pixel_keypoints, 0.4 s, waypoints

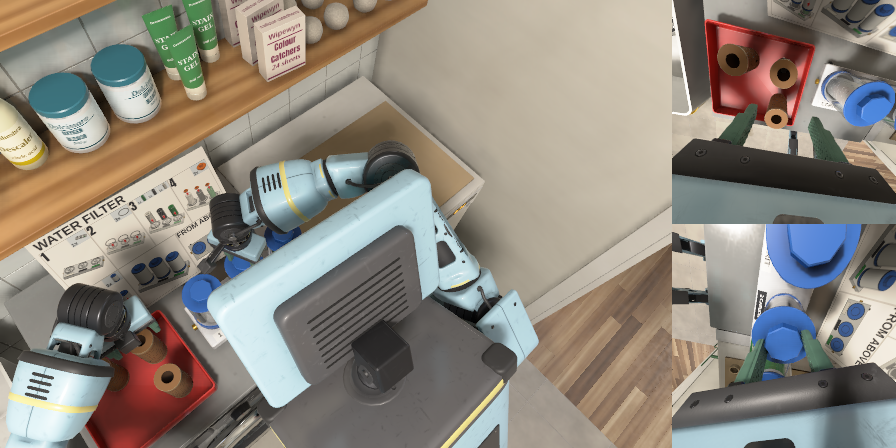R -210 82 1045, -6 45 89, -92 -36 13, 48. L -391 226 902, -5 45 89, 76 -56 33, 72. Base. Camera 1164, 6 -45 -89

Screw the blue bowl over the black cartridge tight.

R400519500426565498390539503 L277647500321649500279694500 B500500500
